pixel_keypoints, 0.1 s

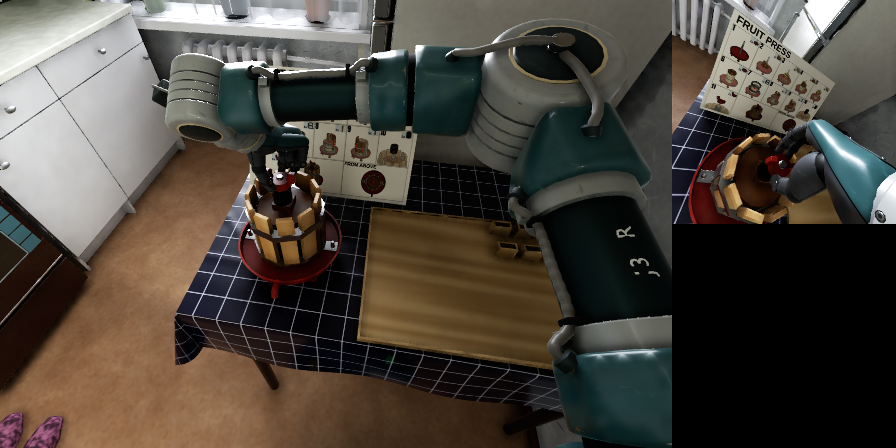R -99 -81 554, 1 64 77, 52 -66 55, 28, tips 14 24 124, 25 66 125, 6 69 126, -10 43 56, -22 42 51. Base. Camera 597, 0 -65 -76

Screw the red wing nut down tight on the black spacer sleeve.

R429326483432436483451409489t500496500i499505500m500504500r500500501l501499501 B500500500
